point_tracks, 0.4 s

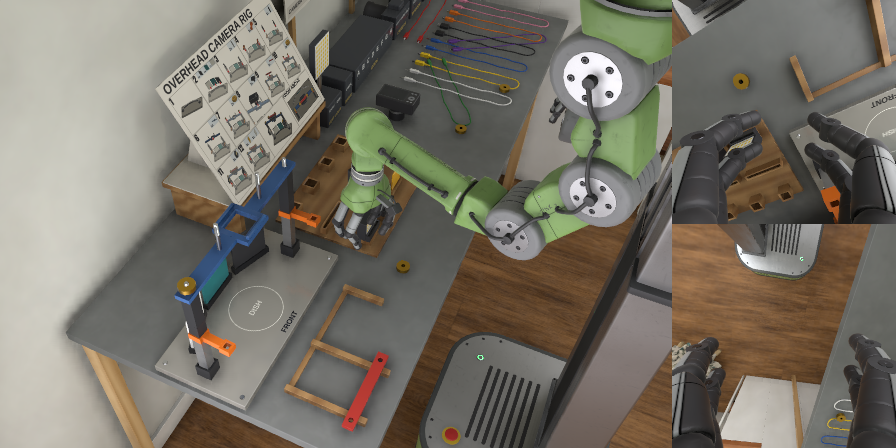R 562 -236 1503, 0 68 73, -96 -19 18, 126, tips 18 -74 147, 18 74 147, -18 74 147, -18 -74 147. L 57 15 1345, 0 69 72, -79 44 -42, 46, tips 18 31 147, 18 -31 147, -18 -31 147, -18 31 147. Base. Camera 1133, 0 -68 -73
0: (602.4, 72.1, 1.415)
1: (620.8, 122.9, 1.490)
2: (553.3, 112.1, 1.516)
3: (0.018, -0.074, 0.147)
4: (0.018, 0.074, 0.147)
5: (-0.018, 0.074, 0.147)
6: (-0.018, -0.074, 0.147)
10: (365.5, 186.5, 1.258)
11: (350.5, 237.7, 1.331)
12: (376.2, 223.0, 1.359)
13: (0.018, 0.031, 0.147)
14: (0.018, -0.031, 0.147)
15: (-0.018, -0.031, 0.147)
16: (-0.018, 0.031, 0.147)
base: (0.000, 0.000, 0.000)

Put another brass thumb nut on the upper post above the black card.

0: (602.5, 72.2, 1.415)
1: (620.9, 122.9, 1.490)
2: (553.4, 112.2, 1.516)
10: (396.5, 208.0, 1.337)
11: (383.0, 256.7, 1.407)
12: (401.6, 238.6, 1.442)
15: (-0.018, -0.030, 0.147)
16: (-0.018, 0.030, 0.146)
